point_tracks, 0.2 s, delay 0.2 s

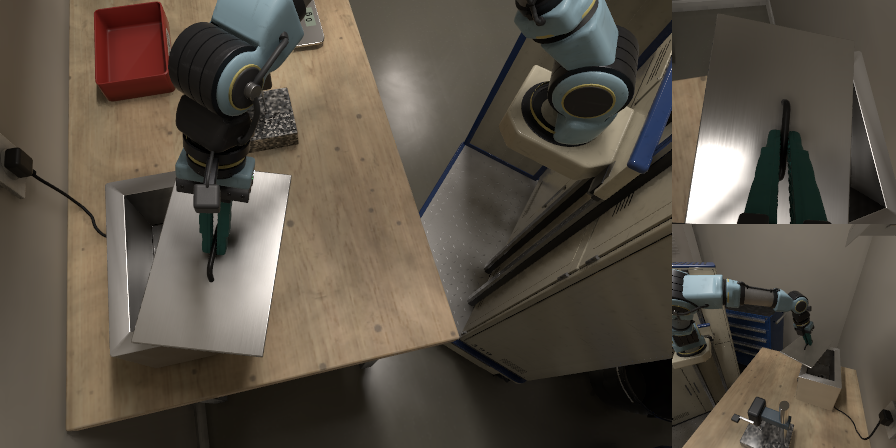R -160 26 584, -20 70 68, -98 -16 -13, 7. Camera 800, 3 -39 -92
0: (215.4, 171.8, 0.502)
1: (224.3, 244.2, 0.586)
2: (203.5, 241.2, 0.582)

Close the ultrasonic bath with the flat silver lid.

0: (149.5, 164.5, 0.529)
1: (172.9, 235.4, 0.611)
2: (157.3, 236.6, 0.607)
